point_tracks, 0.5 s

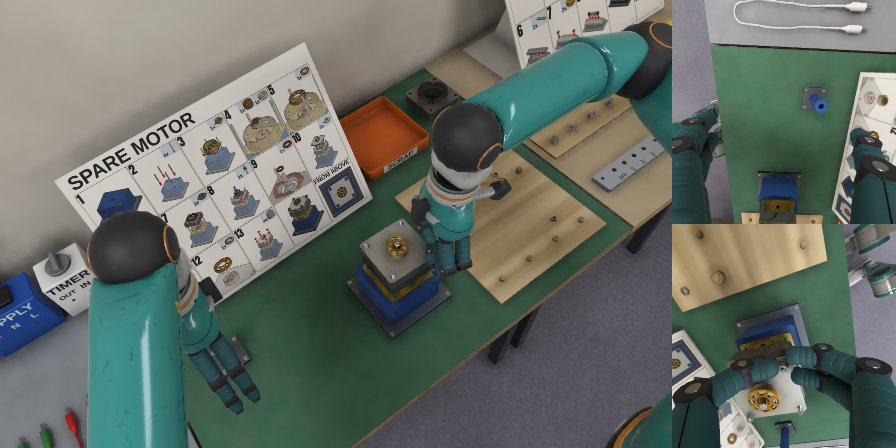R 138 37 749, 1 54 84, 35 79 -51, 7, tips 0 -13 129, 12 9 129, -12 13 132. L -149 155 652, 11 56 82, -56 -65 52, 126, tips 0 76 146, 12 -74 147, -12 -74 147. Base. Camera 778, -11 -56 -82
0: (446.6, 200.1, 0.648)
1: (428.0, 241.5, 0.756)
2: (436.5, 257.0, 0.742)
3: (0.000, -0.013, 0.129)
4: (0.012, 0.009, 0.129)
5: (-0.012, 0.013, 0.132)
10: (179.7, 306.6, 0.553)
11: (189.3, 305.4, 0.690)
12: (242.1, 396.7, 0.614)
13: (0.000, 0.076, 0.146)
14: (0.012, -0.074, 0.147)
15: (-0.012, -0.074, 0.147)
base: (0.000, 0.000, 0.000)

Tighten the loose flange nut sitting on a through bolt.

0: (443.5, 197.5, 0.651)
1: (420.4, 243.3, 0.755)
2: (438.8, 251.2, 0.748)
4: (0.012, 0.012, 0.130)
5: (-0.012, 0.012, 0.131)
10: (179.7, 306.9, 0.553)
11: (189.4, 305.8, 0.690)
12: (242.0, 396.8, 0.614)
